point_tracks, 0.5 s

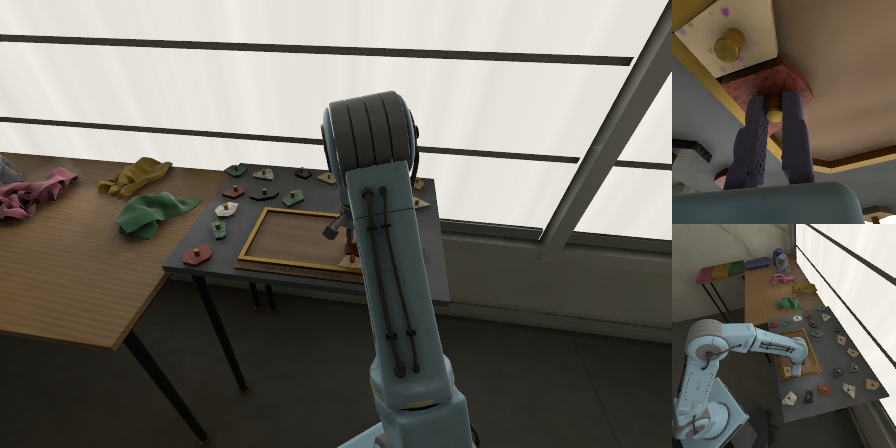R 40 45 827, -2 80 60, -91 -27 32, 12. Base. Head -27 40. Camera 1446, 0 -77 -64
0: (353.8, 200.7, 0.755)
1: (357.0, 242.7, 0.822)
2: (345.3, 239.1, 0.832)
base: (0.000, 0.000, 0.000)
head: (-0.470, 0.698)

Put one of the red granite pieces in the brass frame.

0: (354.2, 203.5, 0.757)
1: (356.6, 245.0, 0.824)
2: (346.4, 241.8, 0.833)
